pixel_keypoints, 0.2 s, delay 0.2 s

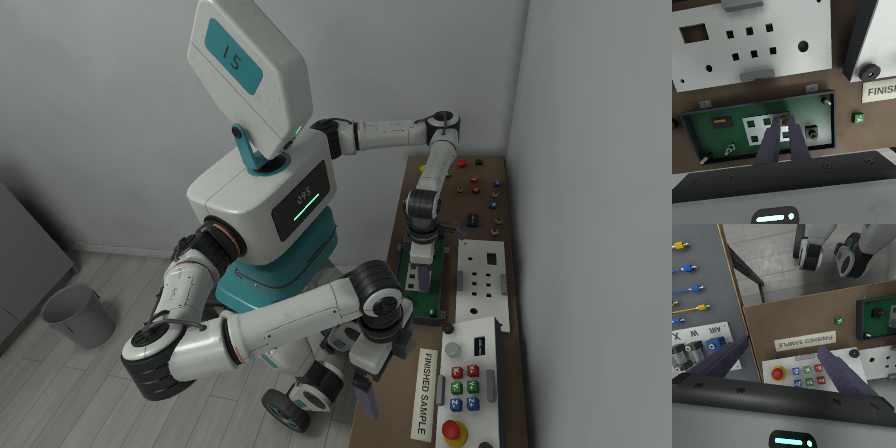R 96 277 723, 16 73 67, 53 -63 57, 128. L 224 146 1019, 16 73 67, -24 68 -69, 15. Base. Camera 868, -16 -73 -67

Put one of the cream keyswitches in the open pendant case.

R547674500 L586539506586593509587580503 B500500500
